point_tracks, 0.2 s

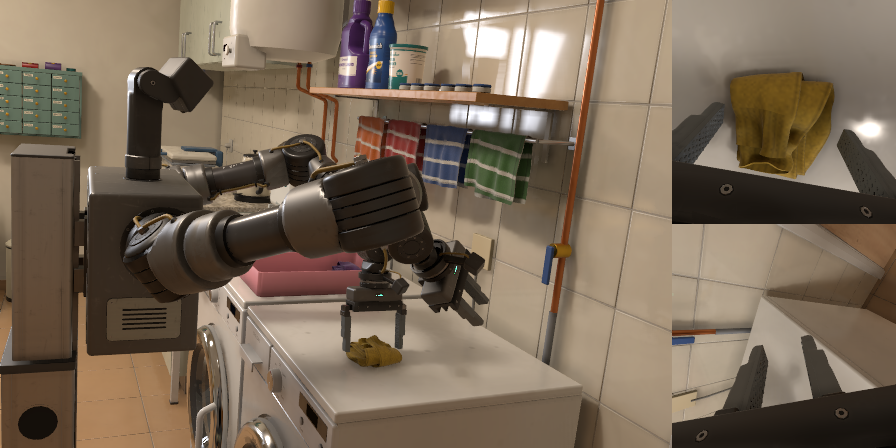R 243 146 1127, 63 62 46, -33 75 -57, 34. L 78 252 1382, -3 100 3, -93 -2 -37, 110. Base. Camera 1375, 8 -98 -18
0: (437.7, 266.3, 1.072)
1: (479.9, 295.2, 1.143)
2: (473.5, 321.1, 1.112)
10: (373.6, 286.2, 1.379)
11: (343.4, 344.8, 1.358)
12: (399.6, 341.5, 1.406)
base: (0.000, 0.000, 0.000)

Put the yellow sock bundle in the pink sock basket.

0: (437.7, 266.4, 1.072)
1: (479.9, 295.2, 1.142)
2: (473.5, 321.2, 1.112)
10: (373.4, 292.4, 1.379)
11: (342.8, 350.9, 1.361)
12: (399.4, 347.7, 1.406)
